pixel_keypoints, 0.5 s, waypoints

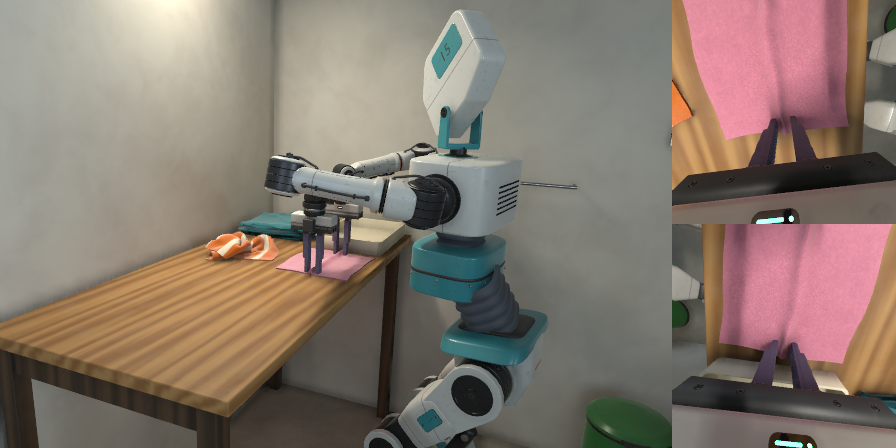R 16 89 1693, -4 97 23, -93 -12 35, 23. L -68 132 1498, -4 97 23, 92 12 -36, 24. Base. Camera 1290, 4 -97 -23

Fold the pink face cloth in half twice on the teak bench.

R505488501509541502500539500 L477508500481569502471565499 B500500500
